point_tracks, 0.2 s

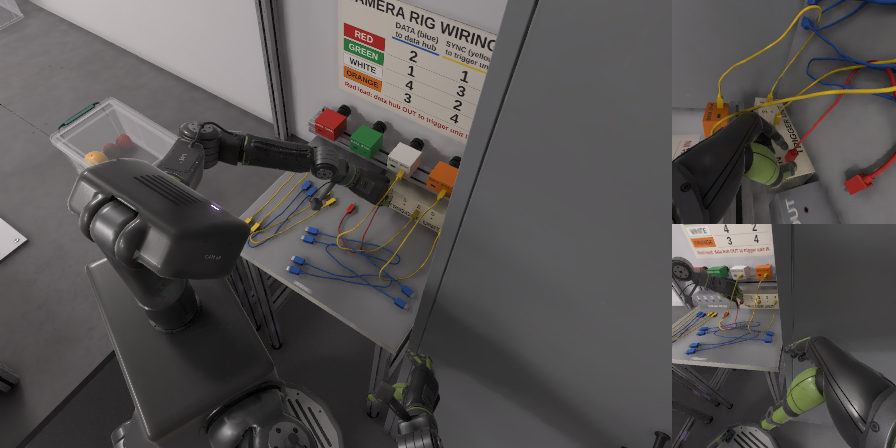R 112 300 953, -43 10 90, 71 -57 41, 96, tips 15 -12 123, 21 106 124, 4 106 125, -13 107 122, -28 104 102. L 121 -70 1306, 36 7 93, -81 -47 35, 10, tips 16 -29 125, 15 -64 125, 7 -43 72, -10 -41 64, -21 -39 58. Base. Camera 1085, -1 -58 -81
0: (428.2, 387.1, 0.845)
1: (371.4, 395.5, 0.929)
2: (410.4, 354.5, 0.976)
3: (0.015, -0.012, 0.123)
4: (0.021, 0.106, 0.124)
5: (0.004, 0.106, 0.125)
6: (-0.013, 0.107, 0.122)
7: (-0.028, 0.104, 0.102)
10: (366.3, 191.2, 1.195)
11: (374.8, 194.7, 1.311)
12: (384.0, 199.6, 1.301)
13: (0.016, -0.029, 0.125)
14: (0.015, -0.064, 0.125)
15: (0.007, -0.043, 0.072)
16: (-0.010, -0.041, 0.064)
17: (-0.021, -0.039, 0.058)
base: (0.000, 0.000, 0.000)

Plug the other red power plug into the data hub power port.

0: (428.0, 387.1, 0.845)
1: (371.2, 395.5, 0.929)
2: (410.2, 354.4, 0.976)
10: (353.3, 192.0, 1.183)
11: (363.1, 195.0, 1.300)
12: (372.3, 200.0, 1.290)
13: (0.015, -0.029, 0.124)
15: (0.007, -0.044, 0.073)
16: (-0.010, -0.040, 0.065)
17: (-0.021, -0.039, 0.059)
base: (0.000, 0.000, 0.001)
